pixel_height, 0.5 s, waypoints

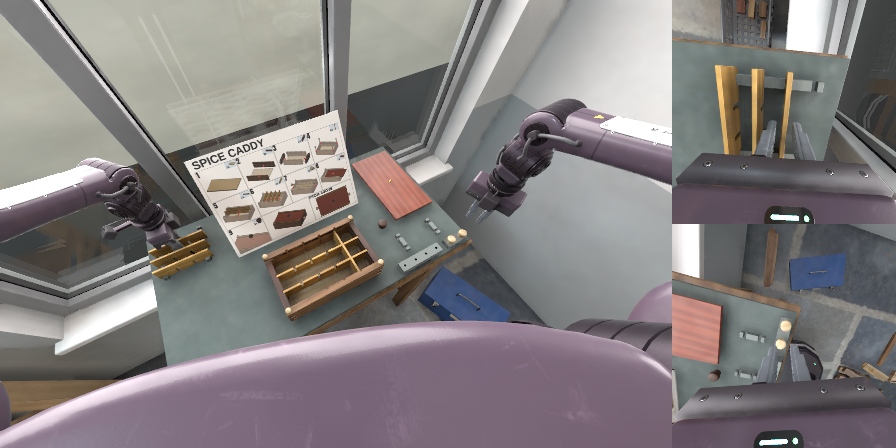R 378 561 371, 0 100 0, 75 0 -66, 17. L -470 660 340, 0 100 0, -49 0 87, 22. Base. Camera 711, 0 85 52, 100 0 0

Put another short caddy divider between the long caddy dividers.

R475215151 L178242048500500500478 B500500500
